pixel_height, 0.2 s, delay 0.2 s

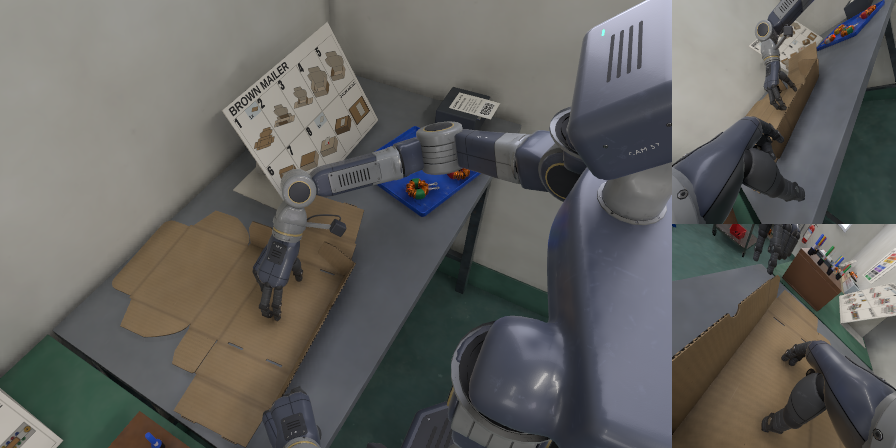R -157 906 598, -2 100 -1, -46 -1 -89, 88, tips 15 -5 124, 24 98 126, 6 98 125, -10 40 66, -22 39 59. L -107 869 319, -8 96 26, 30 28 -91, 50, tips 15 -2 126, 15 -91 126, 6 -43 74, -10 -40 66, -21 -39 59. Base. Camera 922, -4 75 66, 100 6 0

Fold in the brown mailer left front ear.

R287299000501500498485t500509501i500500500m497508501r500500500l500500500 L284412046496490499490t500500498i500499500m500500500r500499501l500500500 B500500500
